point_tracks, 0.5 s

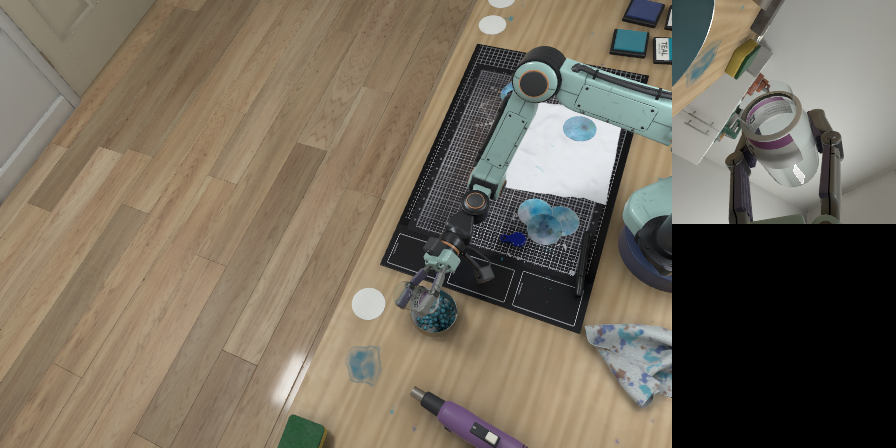R 128 129 880, -56 79 -26, 51 8 -86, 42. Camera 956, -17 -46 -87
0: (450.0, 243.5, 0.911)
1: (401.4, 298.0, 0.906)
2: (425.2, 305.8, 0.853)

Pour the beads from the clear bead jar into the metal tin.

0: (444.3, 245.2, 0.884)
1: (407.8, 308.8, 0.899)
2: (409.4, 309.1, 0.847)
